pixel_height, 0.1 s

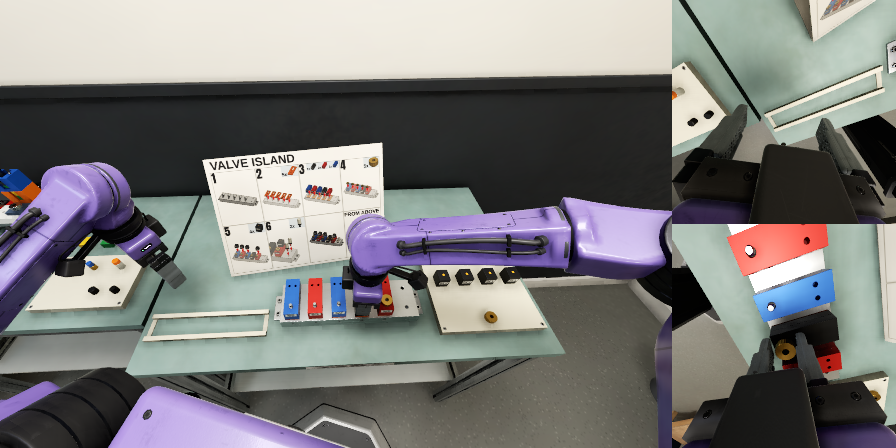R 58 526 241, 0 100 0, 7 0 100, 31. L -359 458 282, 0 100 0, 84 0 -54, 92. Base. Head 14 49. Camera 606, 0 75 66, 100 0 0

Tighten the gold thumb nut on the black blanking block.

R362300080500429500500 L161267148
